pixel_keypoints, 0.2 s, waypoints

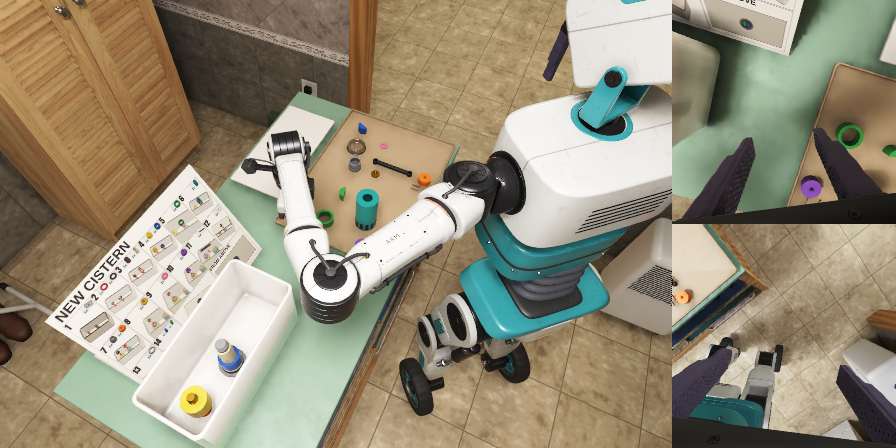R 560 -365 1046, 0 55 83, 96 -25 16, 128. L -89 4 1046, 1 56 83, 3 -83 56, 70. Base. Camera 1849, 0 -55 -83

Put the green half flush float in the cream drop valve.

R761195500 L468443545473467540470513543 B500500500
